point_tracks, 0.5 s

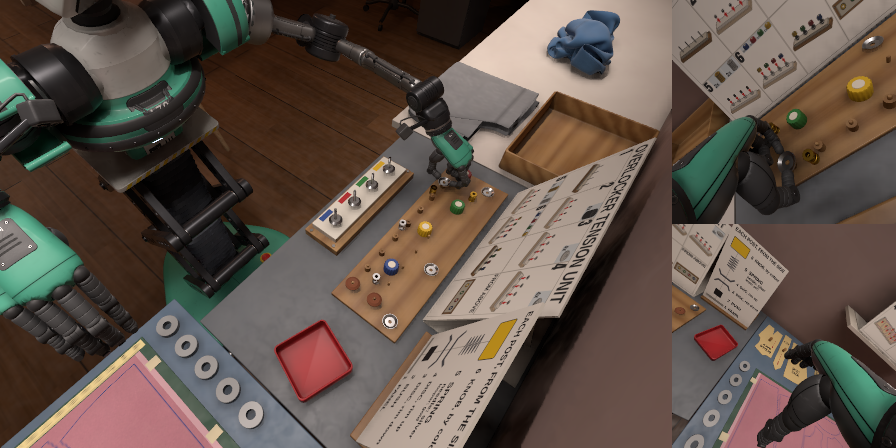R -278 86 443, 3 58 81, 76 52 -39, 96, tips 15 -12 123, 21 106 124, 4 106 125, -13 107 122, -28 104 102. L 266 -101 926, 3 59 81, -76 -51 40, 13, tips 18 -26 107, 17 -65 108, 7 -44 68, -10 -41 60, -21 -40 55. Base. Camera 1525, -3 -58 -81
0: (24.6, 240.7, 0.345)
1: (71.1, 268.8, 0.466)
2: (122.7, 327.9, 0.420)
3: (0.015, -0.012, 0.123)
4: (0.021, 0.106, 0.124)
5: (0.004, 0.106, 0.125)
6: (-0.013, 0.107, 0.122)
7: (-0.028, 0.104, 0.102)
10: (455.6, 144.3, 0.829)
11: (438.3, 178.3, 0.932)
12: (450.4, 184.8, 0.919)
13: (0.018, -0.026, 0.107)
14: (0.017, -0.065, 0.108)
15: (0.007, -0.044, 0.068)
16: (-0.010, -0.041, 0.060)
17: (-0.021, -0.040, 0.055)
base: (0.000, 0.000, 0.000)

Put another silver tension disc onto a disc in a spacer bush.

0: (24.8, 240.8, 0.345)
1: (71.2, 268.8, 0.466)
2: (122.8, 327.9, 0.420)
10: (452.7, 131.8, 0.805)
11: (435.8, 168.6, 0.908)
12: (447.0, 174.5, 0.895)
13: (0.017, -0.028, 0.106)
14: (0.018, -0.062, 0.106)
17: (-0.020, -0.040, 0.055)
